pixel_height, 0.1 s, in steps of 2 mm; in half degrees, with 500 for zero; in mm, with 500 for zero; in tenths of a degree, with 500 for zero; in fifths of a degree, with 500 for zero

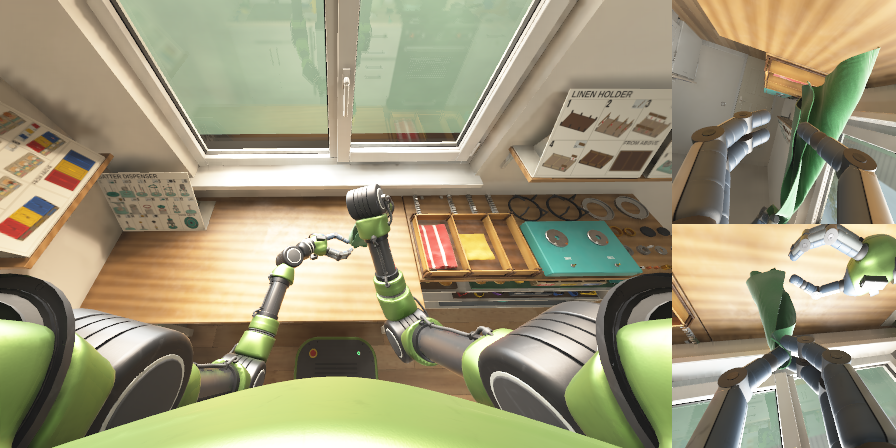R 95 624 423, -20 89 41, -97 -14 -18, 0, tips 0 -1 145, 12 5 147, -12 2 146. L 43 782 384, 93 35 9, -16 17 97, 29, tips 0 23 145, 12 -23 146, -12 -23 146. Base. Head 0 58. Camera 1779, 0 85 53, 100 0 0

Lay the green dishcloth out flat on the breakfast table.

R363214578500500500501t500528481i500476486m500478487 L349246496500500500501t500500500i500500500m500500500 B500500500
